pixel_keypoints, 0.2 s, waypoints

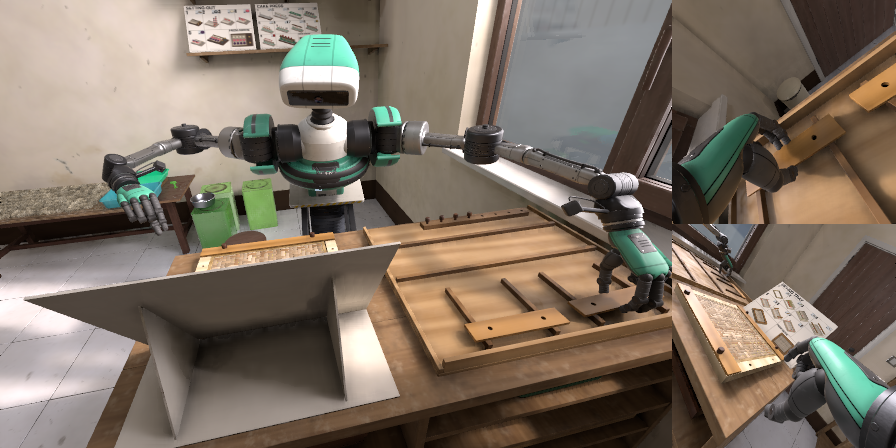R -441 11 756, 39 91 13, 61 -15 -78, 50, tips 15 2 124, 15 91 125, 6 44 74, -9 40 66, -21 40 59. L 558 146 597, 4 87 49, -19 -48 86, 32, tips 15 -23 124, 23 -70 125, 5 -69 125, -10 -40 62, -21 -40 56. Base. Camera 476, -4 -87 -49

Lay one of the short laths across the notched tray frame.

R302439500323508496327502504t500500500i500500500m500500500r500500500l500500500 L809527491770594482789613503t501476493i499512497m500512496r500500497l500500499 B500500500
